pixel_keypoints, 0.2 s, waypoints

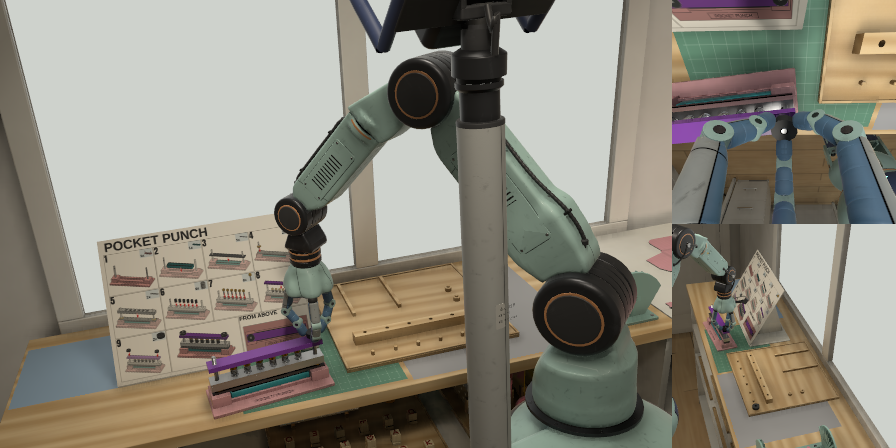R -46 207 1280, 7 92 39, 95 5 -29, 21, tips 0 -18 146, 16 9 146, -16 10 146. Base. Camera 787, -7 -92 -38

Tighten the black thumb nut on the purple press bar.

R470574500467655499485657500t500499500i501500500m499500500 B500500500
